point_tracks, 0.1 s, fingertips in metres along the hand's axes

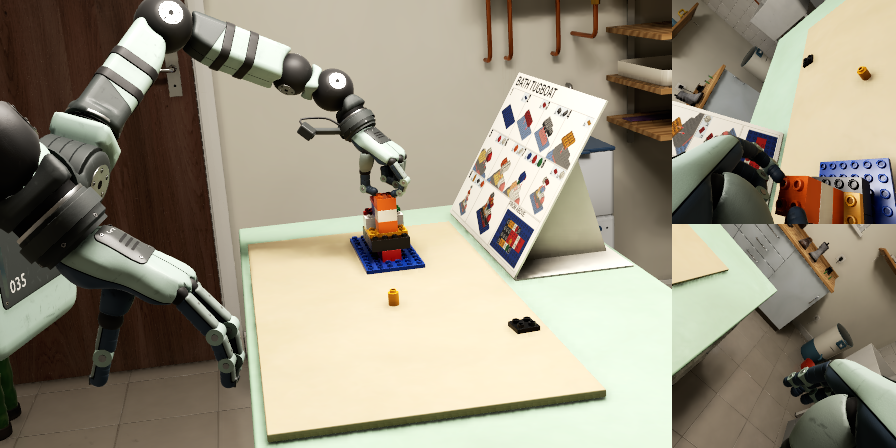R -127 107 687, 8 96 27, 100 -8 -3, 81, tips 13 -10 103, 18 89 104, 3 89 105, -11 90 102. L 81 -42 1519, 10 96 27, -80 -9 60, 16, tips 14 -19 90, 14 -59 90, 5 -38 53, -8 -36 47. Base. Camera 490, -8 -96 -27
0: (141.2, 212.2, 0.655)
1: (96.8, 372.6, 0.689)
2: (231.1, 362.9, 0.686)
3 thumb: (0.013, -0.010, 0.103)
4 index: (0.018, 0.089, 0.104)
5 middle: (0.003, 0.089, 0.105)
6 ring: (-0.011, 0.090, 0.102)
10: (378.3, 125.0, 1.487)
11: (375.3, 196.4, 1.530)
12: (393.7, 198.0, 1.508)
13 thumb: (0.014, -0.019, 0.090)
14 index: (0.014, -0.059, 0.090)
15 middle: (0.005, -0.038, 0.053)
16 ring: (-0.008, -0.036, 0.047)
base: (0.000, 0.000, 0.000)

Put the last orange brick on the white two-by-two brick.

0: (144.7, 212.1, 0.656)
1: (100.0, 372.3, 0.690)
2: (234.1, 362.7, 0.687)
10: (379.2, 123.6, 1.487)
11: (375.6, 195.0, 1.529)
12: (393.2, 196.7, 1.509)
16 ring: (-0.008, -0.035, 0.047)
